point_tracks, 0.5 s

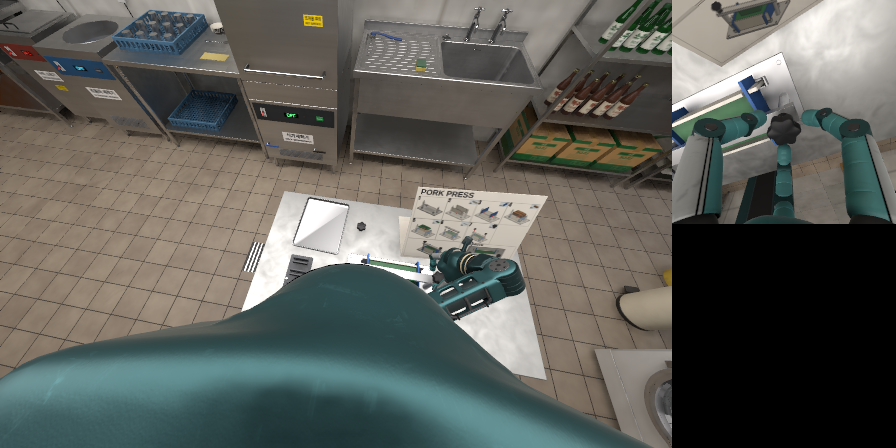R 337 173 728, -1 48 88, 45 78 -43, 48, tips 0 -32 152, 28 16 152, -28 16 152. Base. Camera 865, 0 -48 -88
0: (456.6, 264.4, 0.623)
1: (432.1, 267.0, 0.743)
2: (445.7, 285.5, 0.714)
3: (0.000, -0.032, 0.152)
4: (0.028, 0.016, 0.152)
5: (-0.028, 0.016, 0.152)
base: (0.000, 0.000, 0.000)

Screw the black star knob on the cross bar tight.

0: (456.5, 264.5, 0.623)
1: (433.1, 268.6, 0.740)
2: (444.5, 284.2, 0.716)
3: (0.000, -0.026, 0.152)
4: (0.023, 0.013, 0.152)
5: (-0.022, 0.012, 0.152)
